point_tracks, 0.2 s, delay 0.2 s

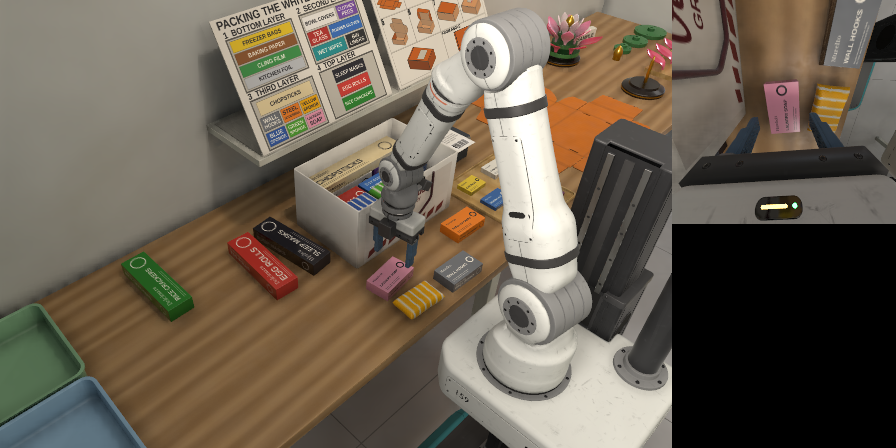R 127 64 1297, 0 76 65, 78 41 -48, 72. Base. Camera 986, 0 -76 -65
0: (396.4, 210.1, 1.219)
1: (375.9, 243.4, 1.319)
2: (410.2, 261.4, 1.275)
base: (0.000, 0.000, 0.000)

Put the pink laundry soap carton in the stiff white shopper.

0: (394.0, 227.6, 1.249)
1: (374.0, 258.9, 1.349)
2: (407.5, 277.0, 1.305)
